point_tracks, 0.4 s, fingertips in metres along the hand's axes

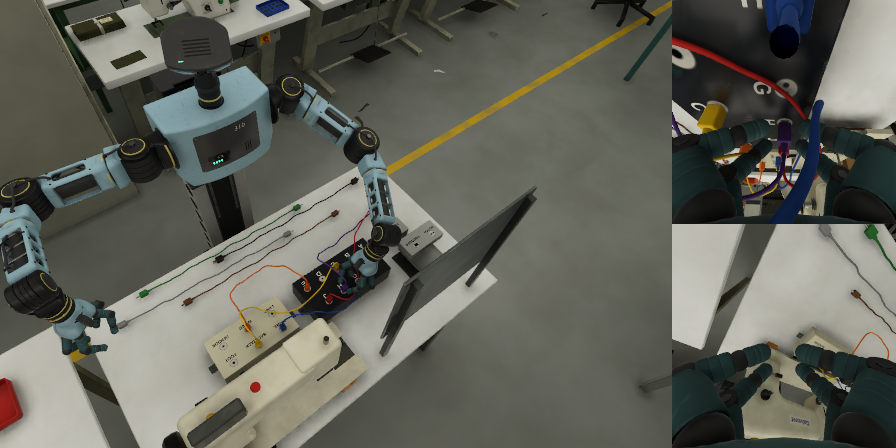R -557 268 998, 19 61 77, 30 -79 54, 20, tips 19 -19 109, 19 18 108, -19 21 131, -19 -21 131. L 42 190 1333, -47 72 51, 62 68 -39, 24, tips 19 20 109, 19 -20 109, -19 -21 131, -19 21 131. Base. Camera 1306, 6 -55 -83
0: (66.4, 313.3, 0.906)
1: (96.0, 343.4, 0.987)
2: (106.0, 327.8, 1.009)
3 thumb: (0.019, -0.019, 0.109)
4 index: (0.019, 0.018, 0.108)
5 middle: (-0.019, 0.021, 0.131)
6 ring: (-0.019, -0.021, 0.131)
10: (367.6, 257.3, 1.271)
11: (352.6, 287.9, 1.324)
12: (343.9, 277.7, 1.341)
13 thumb: (0.019, 0.020, 0.109)
14 index: (0.019, -0.020, 0.109)
15 middle: (-0.019, -0.021, 0.131)
16 ring: (-0.019, 0.021, 0.131)
base: (0.000, 0.000, 0.000)

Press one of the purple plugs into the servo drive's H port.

0: (66.4, 313.1, 0.906)
1: (95.8, 343.5, 0.987)
2: (106.1, 327.6, 1.009)
4 index: (0.019, 0.018, 0.109)
10: (367.3, 256.8, 1.267)
11: (352.5, 287.6, 1.320)
12: (343.9, 277.5, 1.338)
16 ring: (-0.019, 0.021, 0.130)
